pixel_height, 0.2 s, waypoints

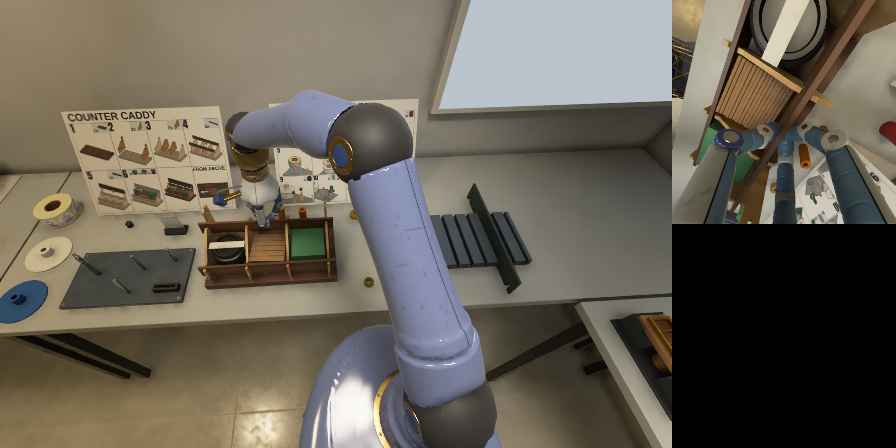R -174 612 473, -1 100 -7, -5 7 100, 2, tips 0 -12 146, 7 5 144, -4 5 145. Base. Camera 743, 0 80 60, 100 0 0

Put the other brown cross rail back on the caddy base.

R267221123500500500501t500516492i485490489m515487487 B500500500
